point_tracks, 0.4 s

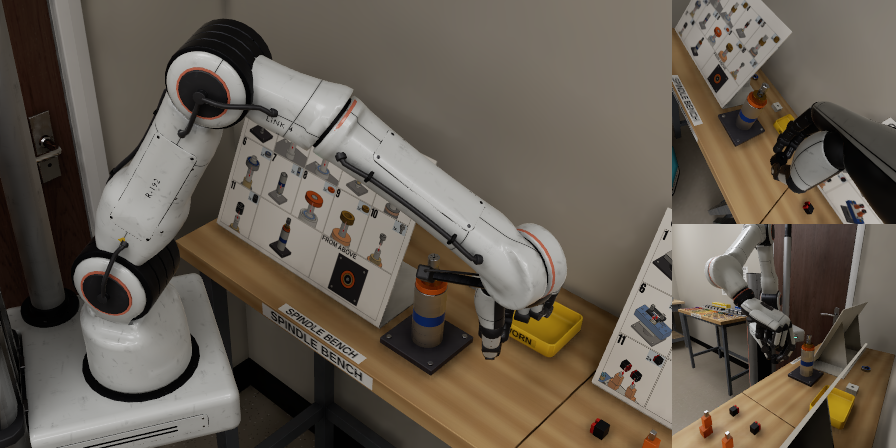R 227 164 1361, -2 78 63, 27 -60 75, 16, tips 21 45 176, 34 82 178, 9 83 178, -14 61 79, -31 59 72. Base. Camera 1078, 1 -80 -60
0: (502.7, 274.9, 1.285)
1: (489.9, 345.1, 1.347)
2: (493.6, 327.7, 1.375)
3: (0.021, 0.045, 0.176)
4: (0.034, 0.082, 0.178)
5: (0.009, 0.083, 0.178)
6: (-0.014, 0.061, 0.079)
7: (-0.031, 0.059, 0.072)
base: (0.000, 0.000, 0.000)

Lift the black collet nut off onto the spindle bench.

0: (503.4, 325.6, 1.317)
1: (491.9, 388.2, 1.385)
2: (497.7, 378.6, 1.399)
3: (0.022, 0.061, 0.171)
4: (0.032, 0.074, 0.175)
5: (0.009, 0.076, 0.175)
6: (-0.015, 0.060, 0.079)
7: (-0.030, 0.059, 0.072)
